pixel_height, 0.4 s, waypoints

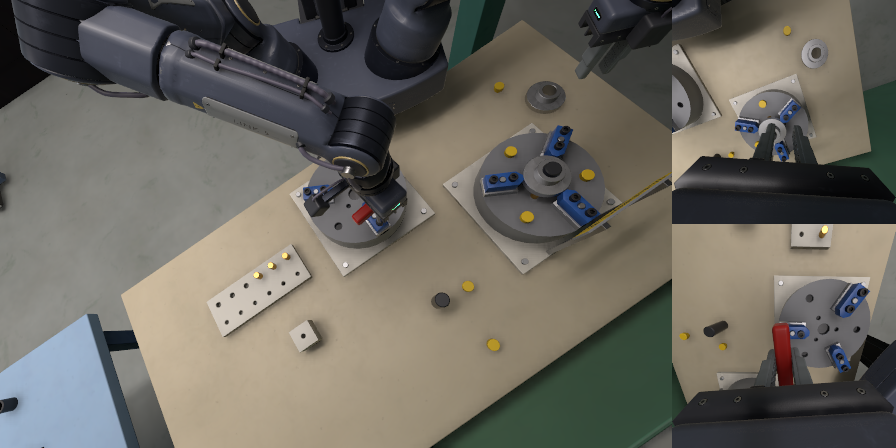R -30 534 199, 1 100 1, -63 0 78, 20. L 327 471 383, -1 100 0, 99 1 13, 24. Base. Camera 763, -18 94 29, 98 19 0

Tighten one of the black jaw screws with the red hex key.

R375204225501550500480 L595065292 B500500500
